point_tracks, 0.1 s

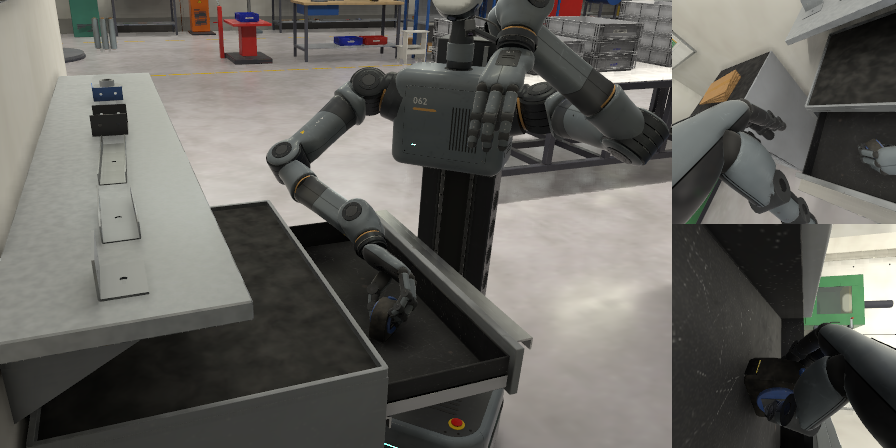R 94 171 1114, -26 88 -41, 87 2 -50, 27, tips 17 22 123, 25 64 124, 6 67 124, -15 70 121. L 251 -152 993, -2 92 40, 42 -36 83, 96, tips 17 13 122, 29 -106 123, 6 -107 125, -18 -107 121. Camera 1489, 2 -92 -40
0: (399.7, 257.2, 1.163)
1: (374.2, 314.2, 1.126)
2: (397.4, 316.8, 1.103)
3: (0.017, 0.022, 0.123)
4: (0.025, 0.064, 0.124)
5: (0.006, 0.067, 0.124)
6: (-0.015, 0.070, 0.121)
10: (496.4, 56.3, 0.945)
11: (494.5, 123.4, 1.041)
12: (479.6, 139.6, 0.944)
13: (0.017, 0.013, 0.122)
14: (0.029, -0.106, 0.123)
15: (0.006, -0.107, 0.125)
16: (-0.018, -0.107, 0.121)

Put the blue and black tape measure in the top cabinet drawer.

0: (399.5, 257.2, 1.164)
1: (377.6, 314.6, 1.123)
2: (393.4, 316.4, 1.107)
3: (0.018, 0.044, 0.117)
4: (0.025, 0.054, 0.120)
5: (0.006, 0.061, 0.122)
6: (-0.014, 0.066, 0.120)
10: (496.6, 56.2, 0.945)
11: (494.6, 123.3, 1.041)
12: (479.7, 139.5, 0.944)
